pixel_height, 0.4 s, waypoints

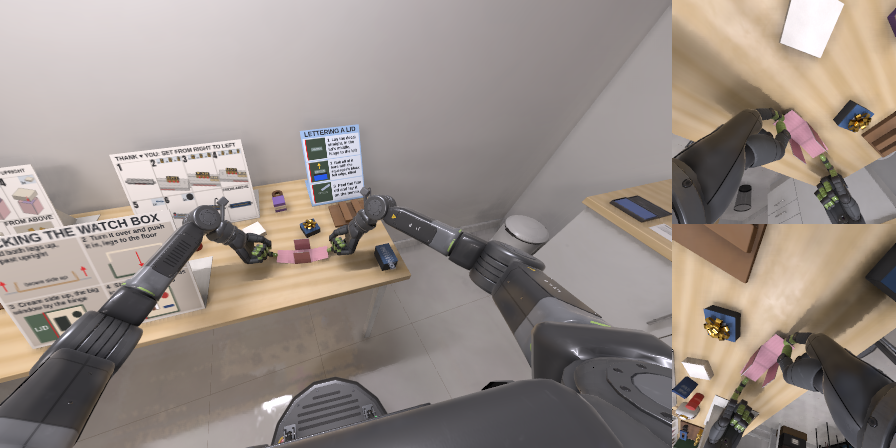R -39 569 448, -96 26 -11, 26 97 3, 0, tips 33 78 95, 29 113 120, 5 41 64, -10 38 59, -22 37 55. L -187 569 431, 96 27 11, 27 -96 3, 0, tips 33 -78 95, 29 -113 120, 5 -41 64, -10 -38 58, -22 -37 55. Base. Camera 654, 0 73 68, 100 0 0

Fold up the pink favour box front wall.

R315237113500500500500t499501500i500496501m500500501r500500500l500500500 L282240113500500499500t501500500i500504502m500500501r500500500l500500501 B500500500
